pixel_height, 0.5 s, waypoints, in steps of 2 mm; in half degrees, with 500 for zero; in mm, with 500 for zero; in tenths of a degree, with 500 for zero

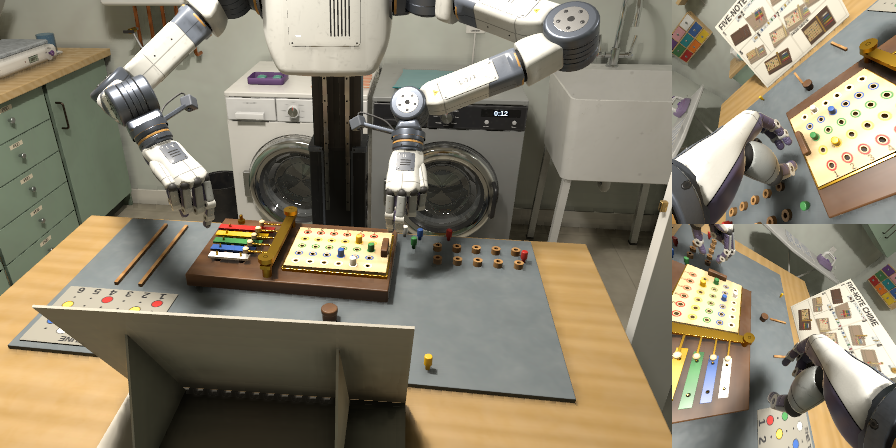R -260 468 895, 1 100 0, 78 0 -63, 30, tips 15 16 124, 15 77 125, 6 44 74, -10 40 66, -22 39 59. L 108 532 979, 0 100 0, 14 0 99, 24, tips 15 -27 125, 24 -66 125, 7 -67 125, -10 -40 66, -22 -39 59. Base. Camera 1490, -1 48 88, 100 2 0

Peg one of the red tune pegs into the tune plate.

R194215511500500500499t500500500i500500500m500500499r500500500l500500500 L445207470500500500500t500501500i500500500m500500500r500500500l500500500 B500500500
